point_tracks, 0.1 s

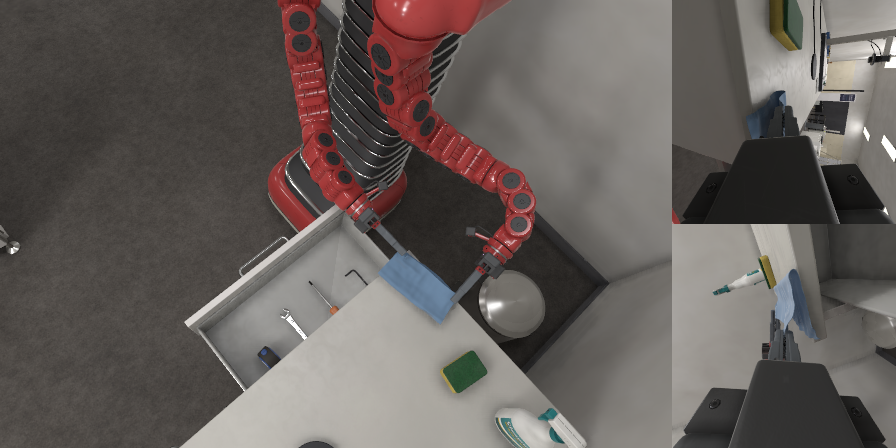R 168 68 1257, 69 72 -4, 10 -5 99, 2. L 299 185 1225, -65 76 6, -16 -7 -98, 2. Camera 1395, 9 -35 -93
0: (367.9, 215.6, 1.261)
1: (400.6, 249.8, 1.246)
2: (400.3, 248.9, 1.267)
10: (486.9, 261.0, 1.219)
11: (455.0, 297.5, 1.215)
12: (454.4, 296.8, 1.236)

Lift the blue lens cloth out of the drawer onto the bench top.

0: (368.1, 215.7, 1.265)
1: (400.9, 249.6, 1.248)
2: (400.4, 248.8, 1.272)
10: (486.5, 260.9, 1.228)
11: (455.2, 297.0, 1.220)
12: (454.3, 296.6, 1.239)
